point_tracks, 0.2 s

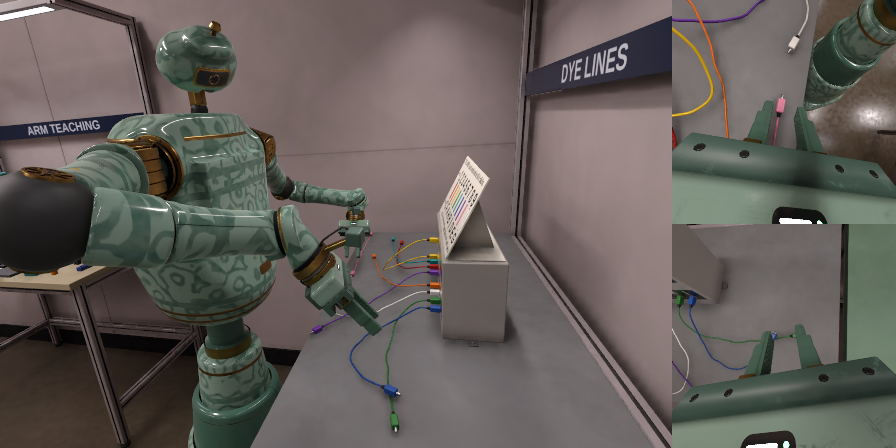R 58 160 591, 68 70 22, 2 27 -96, 30. L 58 106 1250, -9 93 -35, -97 0 25, 30. Base. Camera 528, -8 -96 -28
0: (320.5, 270.5, 0.565)
1: (368.5, 311.3, 0.615)
2: (372.0, 327.4, 0.567)
10: (353.9, 221.3, 1.292)
11: (344.6, 252.9, 1.256)
12: (358.5, 253.2, 1.244)
base: (0.000, 0.000, 0.000)

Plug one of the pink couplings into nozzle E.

0: (320.6, 270.5, 0.565)
1: (368.5, 311.3, 0.615)
2: (372.1, 327.4, 0.567)
10: (354.1, 221.1, 1.292)
11: (344.7, 252.7, 1.256)
12: (358.6, 253.1, 1.244)
